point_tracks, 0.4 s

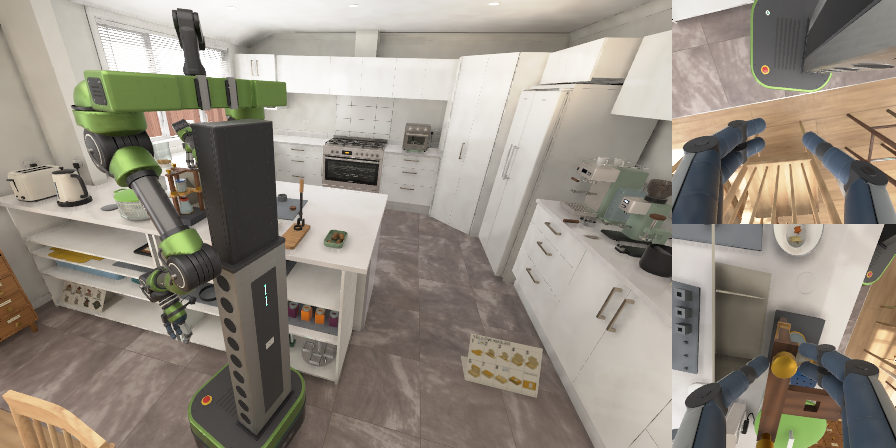R -832 -339 1650, -4 90 42, 3 43 -90, 32, tips 0 -25 145, 12 24 147, -12 24 146. L -561 409 1016, -4 90 43, 86 25 -44, 40, tips 0 29 145, 12 -28 146, -12 -28 146. Base. Camera 1675, 4 -90 -44
0: (190.2, 144.5, 1.599)
1: (195.7, 164.3, 1.673)
2: (191.9, 166.5, 1.626)
3: (0.000, -0.025, 0.145)
4: (0.012, 0.024, 0.147)
5: (-0.012, 0.024, 0.146)
10: (173.5, 310.4, 0.964)
11: (185.4, 339.3, 1.003)
12: (175.3, 332.2, 1.030)
13: (0.000, 0.029, 0.145)
14: (0.012, -0.028, 0.146)
15: (-0.012, -0.028, 0.146)
base: (0.000, 0.000, 0.000)

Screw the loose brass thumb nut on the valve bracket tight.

0: (190.3, 143.8, 1.597)
1: (193.5, 163.8, 1.665)
2: (194.4, 165.4, 1.634)
3: (0.000, -0.021, 0.145)
4: (0.012, 0.017, 0.147)
5: (-0.012, 0.018, 0.147)
10: (173.6, 310.4, 0.965)
11: (185.5, 339.3, 1.004)
12: (175.4, 332.1, 1.030)
14: (0.012, -0.027, 0.147)
15: (-0.012, -0.027, 0.147)
